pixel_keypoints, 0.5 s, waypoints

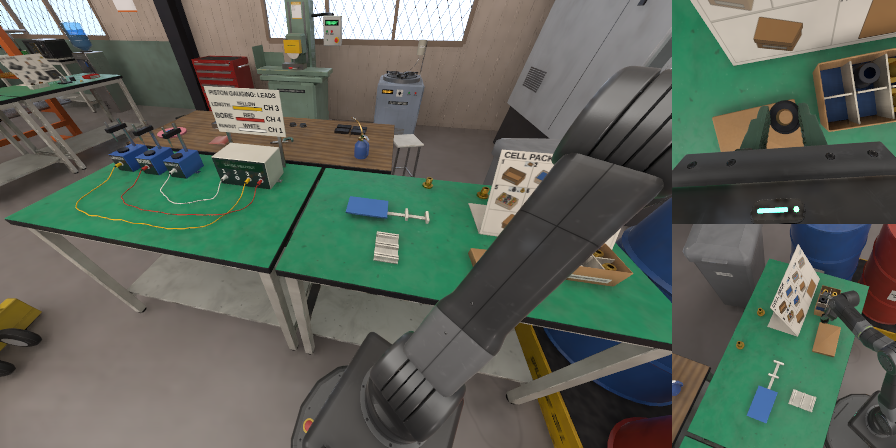R 619 15 639, 7 40 91, 96 22 -17, 33. Base. Camera 602, 0 -73 -68

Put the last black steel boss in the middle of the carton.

R829514461769530470777531480 B500500500
